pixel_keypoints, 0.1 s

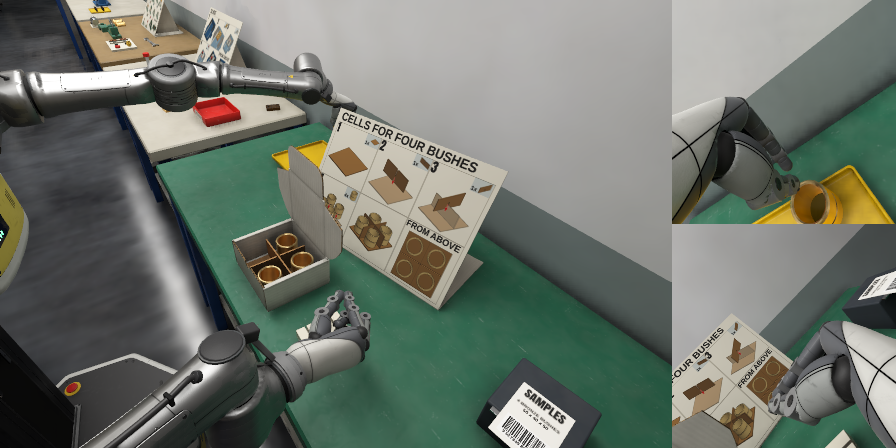R 15 121 610, 12 -48 87, 99 8 -10, 0, tips 17 42 135, 18 54 135, 7 47 80, -11 43 71. L 23 -284 1190, 0 77 64, -84 35 -43, 0, tips 17 -39 134, 17 -63 136, 6 -47 80, -11 -44 71. Base. Camera 624, 0 -78 -63

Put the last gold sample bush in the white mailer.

R499697500t501504499i500500500m500500500r500500500 L507312505502370503510366507t499504500i499496500m500500499r500500500 B500500500
